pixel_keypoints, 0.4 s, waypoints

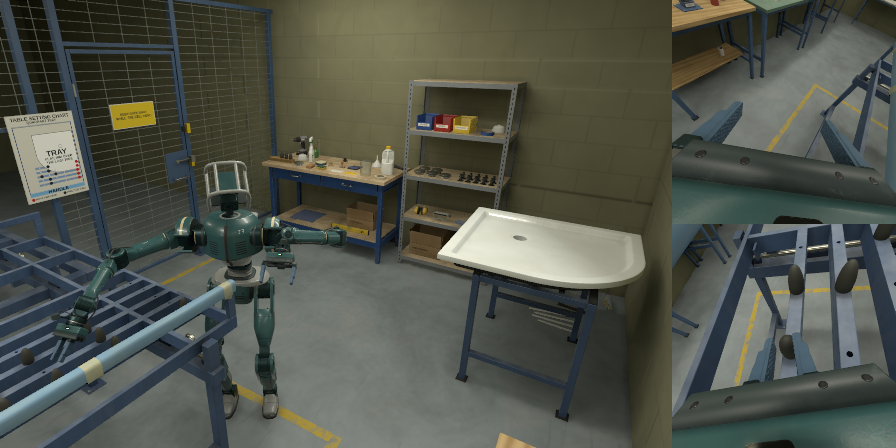R -1032 499 1540, -21 87 -45, -96 -9 27, 24. L -237 225 1645, -8 80 -59, -100 -5 8, 110. Base. Camera 1141, 0 -93 -37

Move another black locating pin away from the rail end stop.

R246647519240696516222690523 L445545500
